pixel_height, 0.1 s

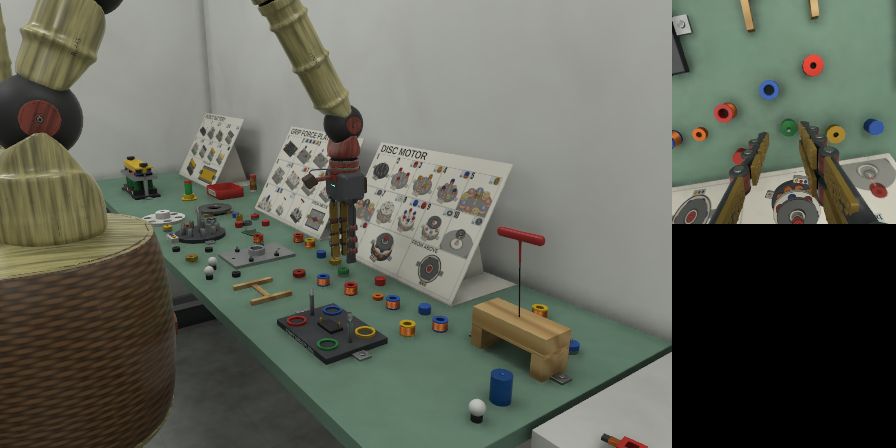R 16 387 1124, 1 100 0, -42 0 91, 40. Base. Camera 449, 0 28 96, 100 1 0

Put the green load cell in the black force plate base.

R344251058
